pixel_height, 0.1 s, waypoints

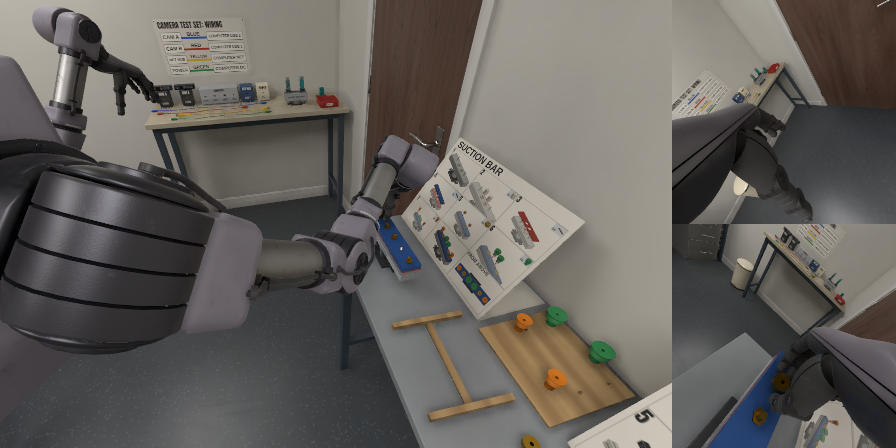R 133 520 714, 2 100 0, -41 1 91, 31, tips 15 24 124, 23 70 125, 5 69 125, -11 40 66, -27 37 59. L -555 277 895, 0 100 0, -35 0 -94, 96, tips 15 12 123, 26 -105 124, 5 -106 125, -16 -106 122, -40 -102 103. Base. Camera 623, 0 62 79, 100 -1 0

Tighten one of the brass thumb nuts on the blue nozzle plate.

R381211105500470502495t500502500i500497500m500496500r500500500l500500499 L138104346 B500500501
